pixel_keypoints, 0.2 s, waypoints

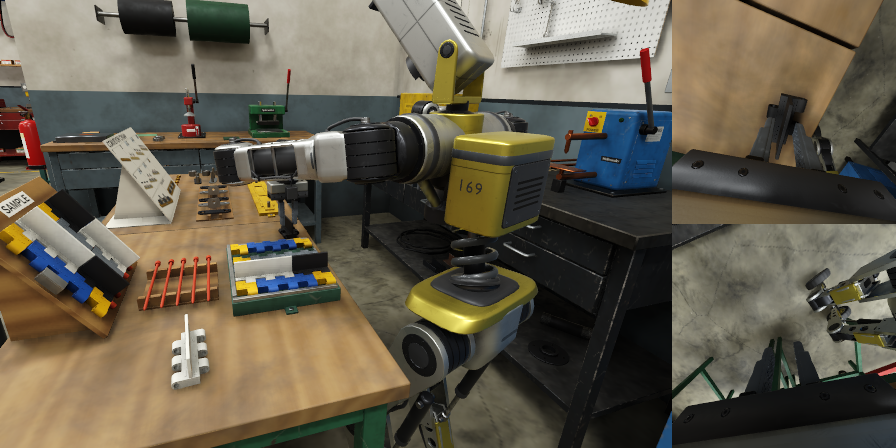R 247 -119 1110, -2 94 34, 23 34 -91, 28. L -143 -11 1110, -2 94 34, 91 -12 39, 26. Base. Camera 412, 2 -94 -34

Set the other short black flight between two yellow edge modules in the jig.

L451438502
